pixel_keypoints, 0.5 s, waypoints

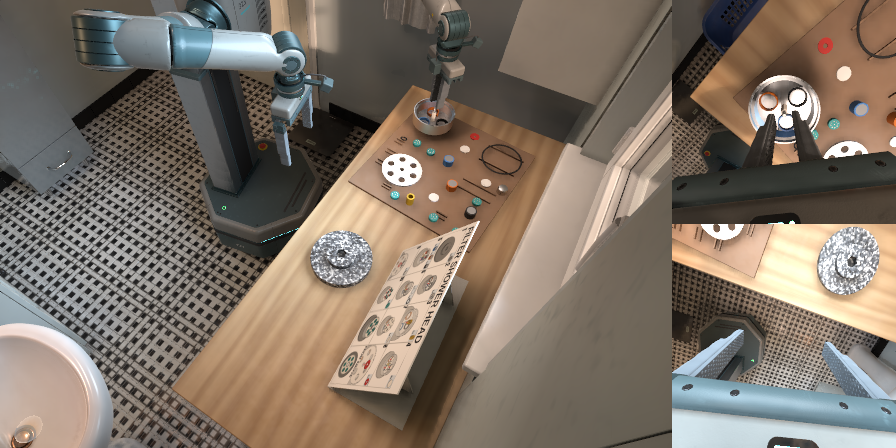R -100 -212 1141, 1 54 84, -36 79 -51, 128. L 319 -389 1408, 1 55 84, 38 77 -51, 26. Base. Camera 1088, -1 -55 -84

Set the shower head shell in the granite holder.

R456322500471347500448406500 L603290532600341530593328530
